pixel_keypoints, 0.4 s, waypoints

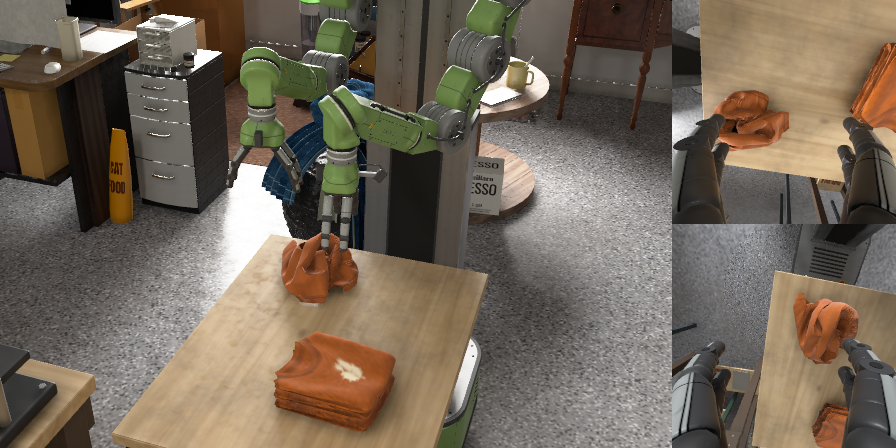R -156 -94 1759, -1 86 50, 99 7 -10, 126, tips 18 -74 147, 18 73 147, -18 73 147, -18 -73 147. L 9 4 1647, -1 87 50, -16 49 -85, 126, tips 18 74 147, 18 -74 147, -18 -74 147, -18 74 147. Base. Camera 1024, 1 -86 -50

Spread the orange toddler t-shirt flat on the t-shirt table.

R434392512406462512466469512t500505500i500495500m500495500r500506499 L504423500 B500500500
